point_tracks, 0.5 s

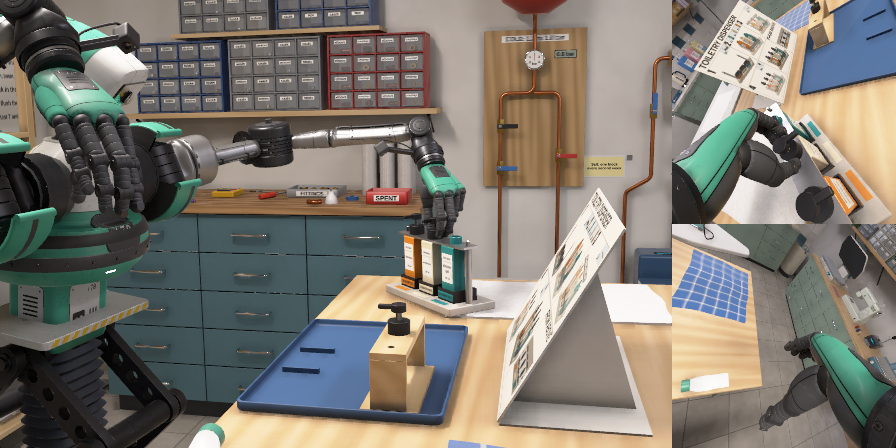R -241 -28 829, 3 99 16, 68 10 -73, 96, tips 15 -12 123, 21 106 124, 4 106 125, -13 107 122, -28 104 102. L 210 13 1651, 3 99 16, -33 -14 93, 23, tips 22 -29 124, 23 -70 125, 5 -63 125, -10 -41 57, -21 -41 52. Camera 435, -2 -99 -16
0: (93.8, 78.3, 0.810)
1: (77.6, 191.6, 0.871)
2: (129.9, 200.3, 0.787)
3: (0.015, -0.012, 0.123)
4: (0.021, 0.106, 0.124)
5: (0.004, 0.106, 0.125)
6: (-0.013, 0.107, 0.122)
7: (-0.028, 0.104, 0.102)
10: (435.8, 171.3, 1.632)
11: (431.8, 227.7, 1.671)
12: (441.1, 230.8, 1.631)
13: (0.022, -0.029, 0.124)
14: (0.023, -0.070, 0.125)
15: (0.005, -0.063, 0.125)
16: (-0.010, -0.041, 0.057)
17: (-0.021, -0.041, 0.052)

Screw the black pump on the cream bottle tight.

0: (92.1, 78.1, 0.810)
1: (76.1, 191.4, 0.871)
2: (128.2, 200.1, 0.787)
10: (434.9, 171.5, 1.632)
11: (433.2, 228.4, 1.664)
12: (437.0, 230.5, 1.638)
13: (0.014, -0.059, 0.112)
14: (0.022, -0.051, 0.119)
15: (0.006, -0.051, 0.120)
16: (-0.011, -0.042, 0.056)
17: (-0.021, -0.041, 0.051)
